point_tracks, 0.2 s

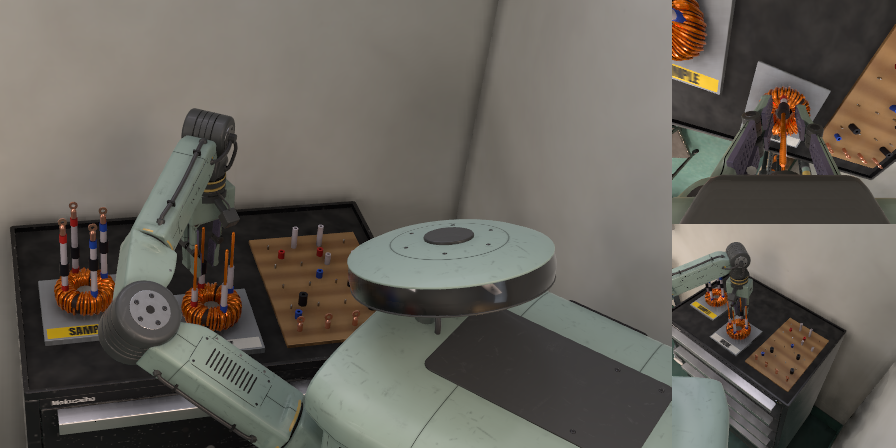R -226 58 1902, -10 82 56, 79 -27 55, 29. Base. Camera 1244, 10 -82 -56
0: (204.4, 198.3, 1.834)
1: (189.3, 261.4, 1.888)
2: (213.8, 253.1, 1.915)
base: (0.000, 0.000, 0.000)

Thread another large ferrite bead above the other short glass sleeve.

0: (205.1, 180.3, 1.815)
1: (189.8, 244.5, 1.869)
2: (214.6, 236.4, 1.895)
